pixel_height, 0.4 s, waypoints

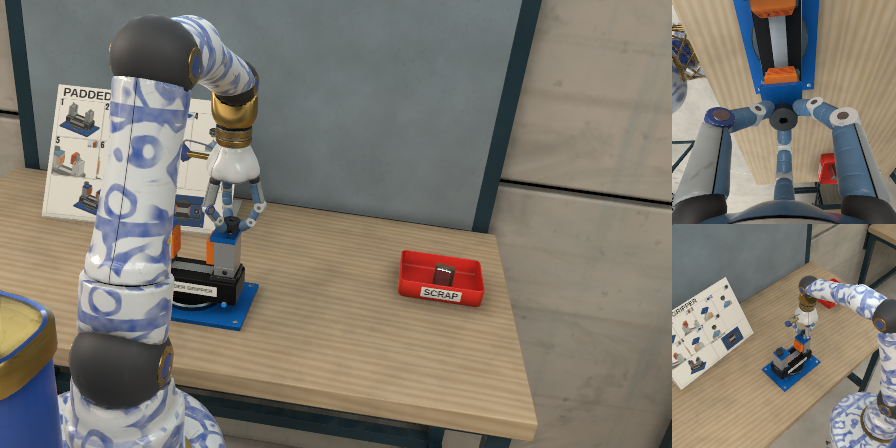R -132 528 1022, 0 100 1, 67 -1 75, 25, tips 0 -21 145, 19 9 146, -18 11 145. Camera 706, 5 45 89, 99 -10 0

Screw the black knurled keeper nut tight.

R230220179501601501485t500509496i485493493m513492493
